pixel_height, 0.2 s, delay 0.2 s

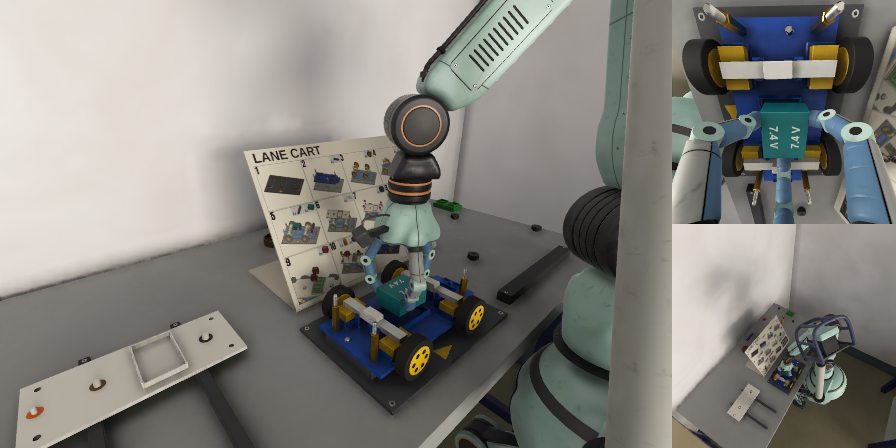R 103 287 450, 0 100 0, -15 0 99, 55, tips 0 -34 147, 31 18 148, -33 19 146. Base. Camera 360, 0 37 93, 100 0 0

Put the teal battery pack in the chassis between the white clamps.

R402290070499498501485t500516495i480486492m518489494 B500500500
